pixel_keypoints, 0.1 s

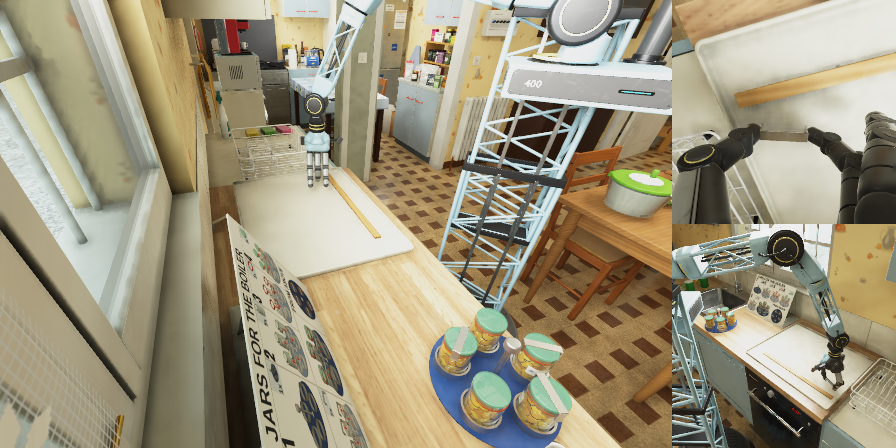R -77 -217 1260, -2 82 57, 7 57 -82, 58, tips 0 -42 175, 30 110 169, 0 39 178, -30 109 170. Camera 589, 2 -82 -57

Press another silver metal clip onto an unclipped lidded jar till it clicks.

R480374492481412488481421497t500514497i500496503m500479495r500501500
